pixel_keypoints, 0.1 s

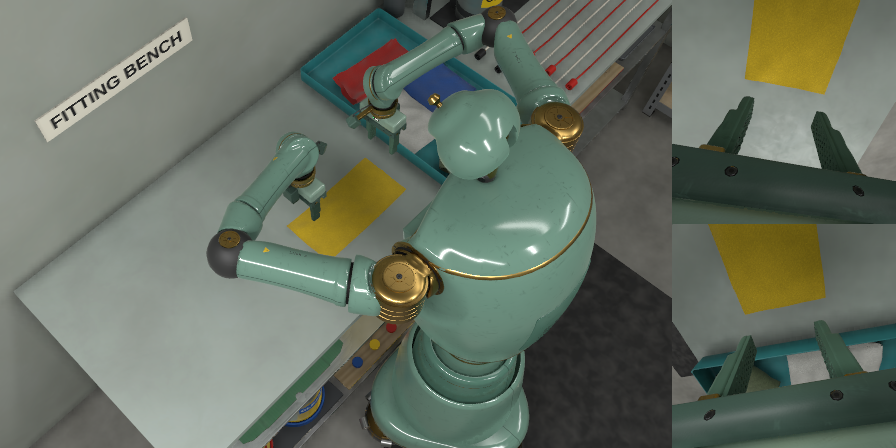R 115 -206 1760, 5 53 85, -72 -57 40, 60. L -73 -41 1662, 5 53 85, 71 58 -40, 60. Base. Camera 2330, 1 -49 -87

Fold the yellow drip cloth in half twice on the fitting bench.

R543328501556388501531363501 L466429500482488501457460500 B500500500
